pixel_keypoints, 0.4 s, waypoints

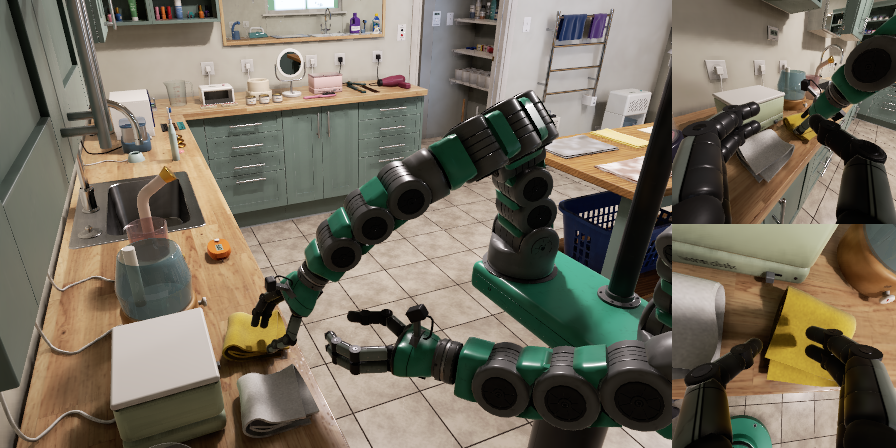R -136 215 954, -59 75 31, -43 -61 67, 47, tips 0 -33 145, 12 32 147, -12 32 147. L 15 166 755, -88 -17 44, 47 -40 79, 53, tips 0 36 145, 12 -34 147, -12 -34 147. Camera 1527, -1 -90 -44

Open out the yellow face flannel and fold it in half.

R466612504438697504427653508t500500500i500500500m500500500 L582690500520637502497680497i500500500m500500500
